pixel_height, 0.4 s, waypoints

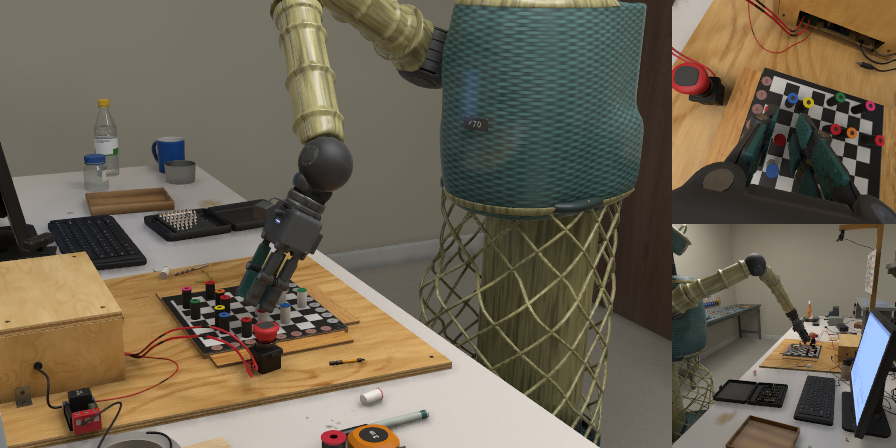R -117 494 1259, -45 86 -22, -43 0 90, 25. Camera 562, 0 29 96, 100 -1 0

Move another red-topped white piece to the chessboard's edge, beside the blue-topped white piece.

R257300056500500500500
